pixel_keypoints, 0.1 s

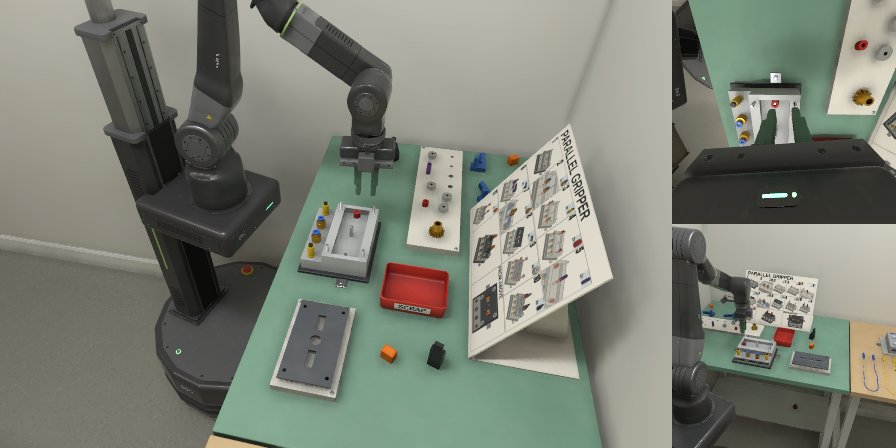R 66 -78 1046, 1 73 68, 99 7 -9, 22. Base. Camera 774, -1 -73 -68

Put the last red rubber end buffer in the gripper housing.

R557370521540438517564438522 B500500500
